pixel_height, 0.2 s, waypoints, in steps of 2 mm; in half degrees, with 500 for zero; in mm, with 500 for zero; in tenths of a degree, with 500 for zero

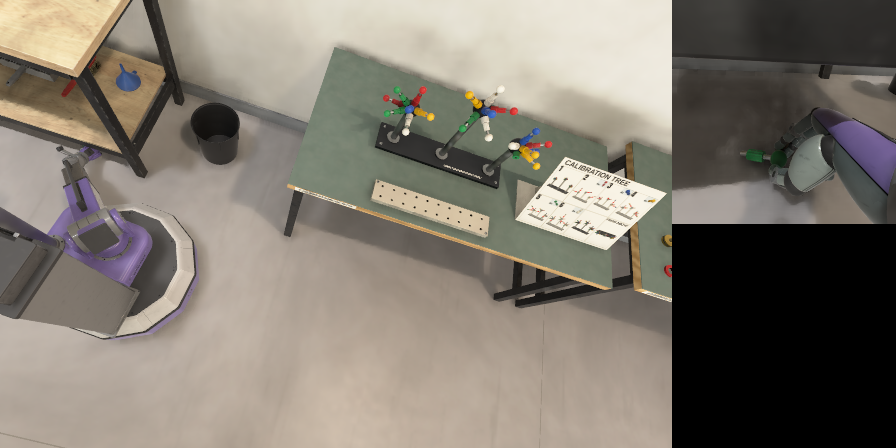R -925 1934 1036, -39 83 41, 65 -7 76, 20, tips 15 29 122, 24 65 123, 6 63 125, -9 30 71, -17 31 63. Base. Camera 1960, 19 92 34, 98 -20 0

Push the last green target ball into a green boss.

R087150014500500500485t500506499i500500500m500494498r500500499l501500501 B500500500
